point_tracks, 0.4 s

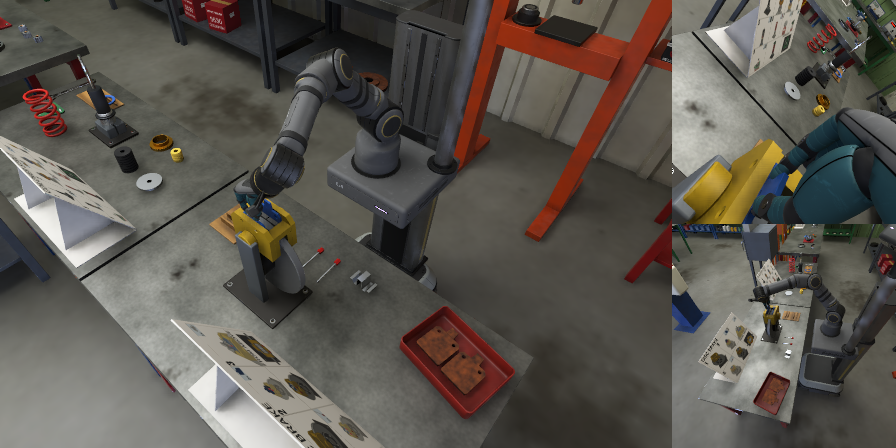R -186 -23 948, -1 66 75, -76 -49 42, 8, tips 13 25 104, 13 53 105, 6 38 52. Base. Camera 987, 0 -67 -74
0: (242.6, 171.5, 0.859)
1: (255.1, 215.4, 0.942)
2: (246.5, 209.4, 0.954)
3: (0.013, 0.025, 0.104)
4: (0.013, 0.053, 0.105)
5: (0.006, 0.038, 0.052)
base: (0.000, 0.000, 0.000)

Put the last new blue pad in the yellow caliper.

0: (242.9, 173.0, 0.861)
1: (254.1, 215.9, 0.947)
2: (248.0, 211.5, 0.955)
3: (0.013, 0.026, 0.104)
4: (0.013, 0.052, 0.105)
